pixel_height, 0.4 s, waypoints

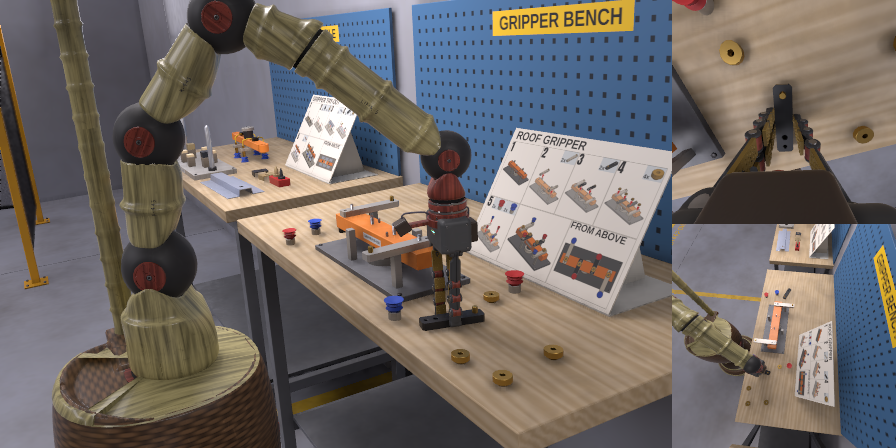R 161 496 1062, 0 100 0, 17 0 -99, 27. Base. Camera 521, -2 29 96, 100 8 0

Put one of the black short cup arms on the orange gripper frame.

R449281080500500500488 B500500500
